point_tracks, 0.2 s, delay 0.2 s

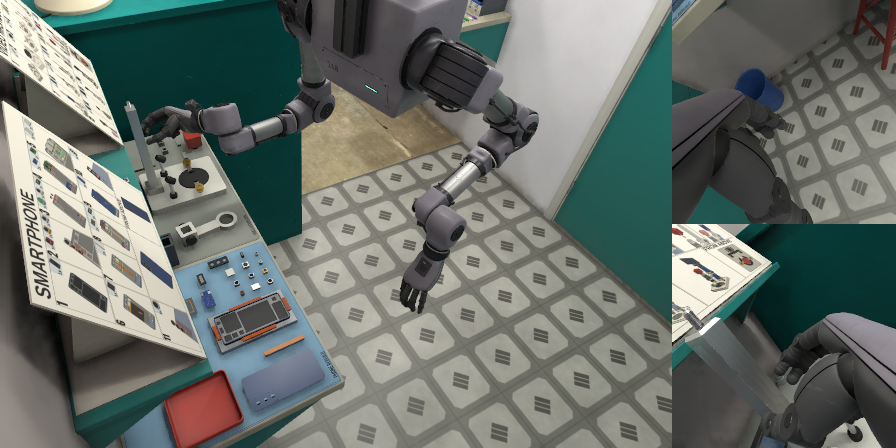R -501 -240 1270, -82 57 -3, -48 -67 57, 39, tips 15 19 124, 23 74 125, 5 73 125, -11 40 62, -27 37 56. L 226 166 1269, 26 53 80, 75 -64 18, 96, tips 15 12 123, 26 -105 124, 5 -106 125, -16 -106 122, -40 -102 103. Base. Camera 1857, 5 -68 -73
0: (184.5, 108.0, 1.273)
1: (150.1, 139.6, 1.253)
2: (144.5, 127.2, 1.287)
3: (0.015, 0.019, 0.124)
4: (0.023, 0.074, 0.125)
5: (0.005, 0.073, 0.125)
6: (-0.011, 0.040, 0.062)
7: (-0.027, 0.037, 0.056)
10: (413.7, 264.4, 1.172)
11: (435.0, 270.9, 1.279)
12: (404.0, 299.8, 1.258)
13: (0.015, 0.012, 0.123)
14: (0.026, -0.105, 0.124)
15: (0.005, -0.106, 0.125)
16: (-0.016, -0.106, 0.122)
17: (-0.040, -0.102, 0.103)
base: (0.000, 0.000, 0.000)

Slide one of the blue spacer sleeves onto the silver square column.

0: (189.1, 104.8, 1.273)
1: (154.7, 136.2, 1.253)
2: (149.0, 124.0, 1.287)
3: (0.015, 0.020, 0.124)
4: (0.023, 0.073, 0.126)
6: (-0.012, 0.040, 0.065)
7: (-0.027, 0.038, 0.059)
10: (413.8, 264.4, 1.172)
11: (435.1, 270.9, 1.279)
12: (404.0, 299.8, 1.258)
